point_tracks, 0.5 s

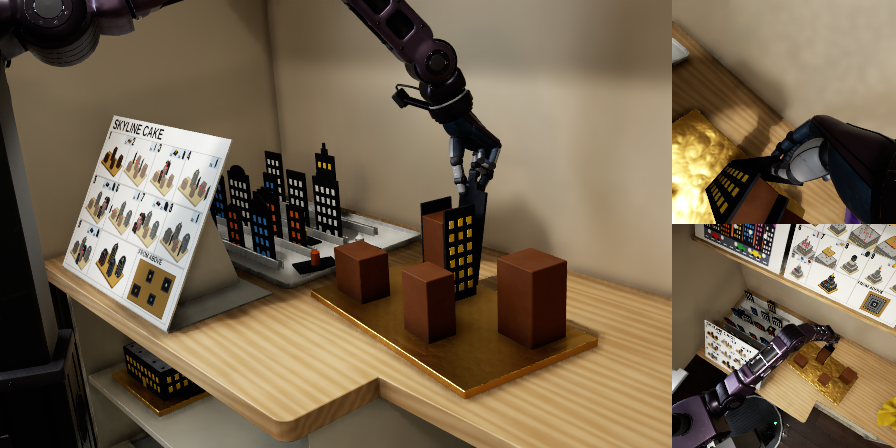R 198 -53 1154, -8 100 3, 86 5 50, 1, tips 12 32 105, 21 46 106, 5 46 105, -8 35 49, -18 35 45. Base. Camera 486, -8 -95 -31
0: (473.0, 108.5, 1.151)
1: (461.0, 187.6, 1.149)
2: (471.6, 188.6, 1.160)
3: (0.012, 0.032, 0.105)
4: (0.021, 0.046, 0.106)
5: (0.005, 0.046, 0.105)
6: (-0.008, 0.035, 0.049)
7: (-0.018, 0.035, 0.045)
base: (0.000, 0.000, 0.000)

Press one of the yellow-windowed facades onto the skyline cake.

0: (465.7, 116.3, 1.147)
1: (453.7, 195.7, 1.145)
2: (464.1, 196.6, 1.155)
3: (0.013, 0.039, 0.103)
4: (0.019, 0.043, 0.104)
5: (0.005, 0.042, 0.104)
6: (-0.008, 0.034, 0.050)
7: (-0.018, 0.035, 0.044)
